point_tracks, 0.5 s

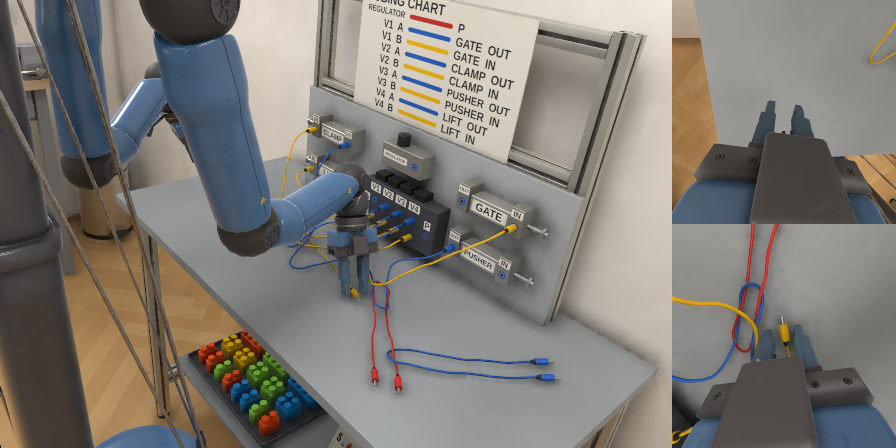R 39 132 1199, 5 98 17, -93 11 -36, 30. L -350 -165 1453, 23 76 60, 48 45 -75, 25. Base. Camera 702, 8 -88 -48
0: (350.8, 229.6, 1.179)
1: (364.2, 284.2, 1.208)
2: (342.6, 287.7, 1.190)
10: (178.5, 116.6, 1.380)
11: (199.8, 161.4, 1.436)
12: (194.5, 154.8, 1.470)
base: (0.000, 0.000, 0.000)

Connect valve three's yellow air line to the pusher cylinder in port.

0: (350.9, 231.3, 1.181)
1: (357.7, 286.8, 1.205)
2: (348.7, 288.2, 1.198)
10: (178.4, 116.6, 1.380)
11: (199.7, 161.4, 1.436)
12: (194.4, 154.8, 1.470)
